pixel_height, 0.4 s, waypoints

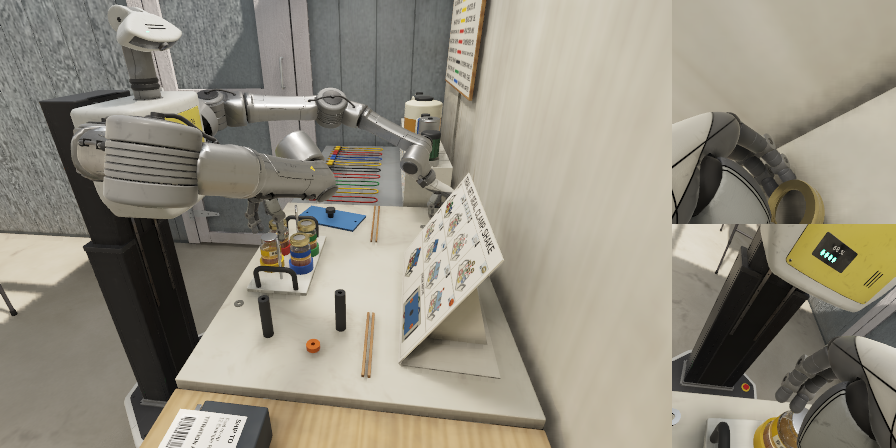R -173 410 764, 0 100 1, -78 -1 63, 61, tips 12 12 134, 26 90 135, 6 89 135, -11 43 71. L 351 559 1109, 0 100 0, -100 0 -6, 44, tips 14 -20 134, 26 -80 135, 6 -79 135, -11 -43 67. Base. Camera 583, -1 46 89, 100 2 0

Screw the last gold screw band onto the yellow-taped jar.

R264257158499464500501t500499500i501501500m500500500r500500500 L423211069500454501485t505457485i497522494m500523492r500499495 B500500500
